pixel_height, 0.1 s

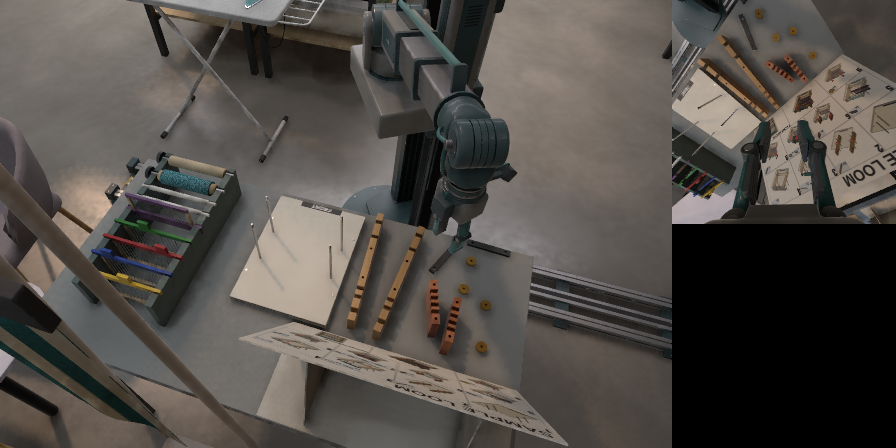R 197 711 493, 0 100 0, 52 0 -86, 34. Base. Camera 1109, -1 81 59, 100 1 0

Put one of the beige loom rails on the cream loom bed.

R433230348500485500500 B500500500
